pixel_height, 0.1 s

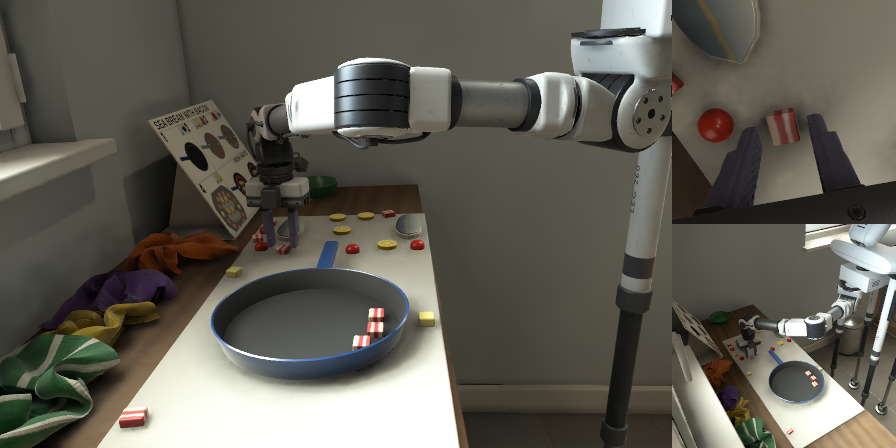R -125 355 986, 0 100 0, 96 0 -27, 37. Base. Camera 391, -2 31 95, 100 6 0

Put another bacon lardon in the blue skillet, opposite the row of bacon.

R282245026500500500500 B500500500
